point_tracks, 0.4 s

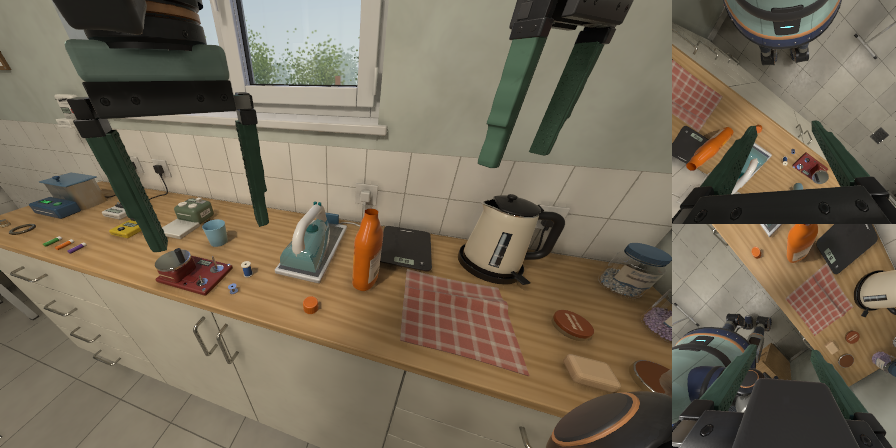R 188 -78 245, 0 85 53, 88 -25 39, 80. L -119 0 230, 0 85 53, -88 25 -39, 80. Camera 523, 0 -85 -53
0: (583.5, -13.9, 0.181)
1: (487.7, 153.3, 0.226)
2: (544.8, 141.2, 0.265)
10: (163.4, 76.0, 0.166)
11: (149.3, 236.7, 0.210)
12: (263.5, 210.7, 0.249)

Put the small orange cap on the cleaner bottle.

0: (544.7, 23.6, 0.199)
1: (467.9, 169.6, 0.248)
2: (510.7, 158.4, 0.282)
